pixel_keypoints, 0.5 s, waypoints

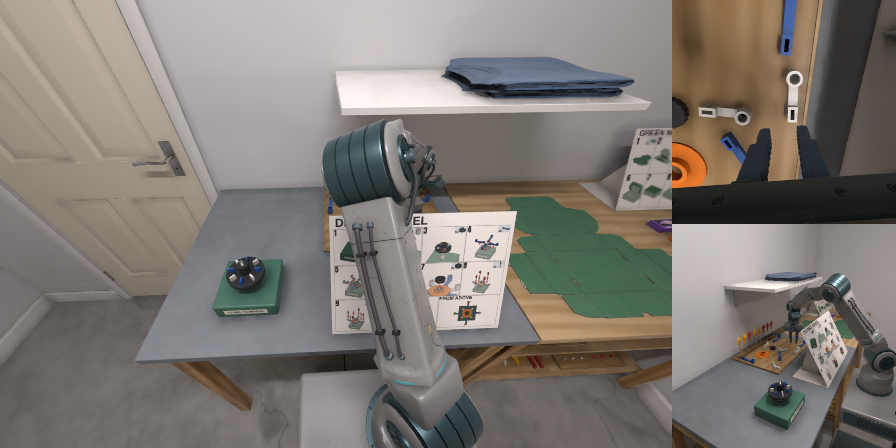R 203 -3 755, 1 72 69, 21 67 -71, 25. Base. Camera 616, 0 -72 -69

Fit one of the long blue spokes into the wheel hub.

R601462539588498535593512536 B500500500
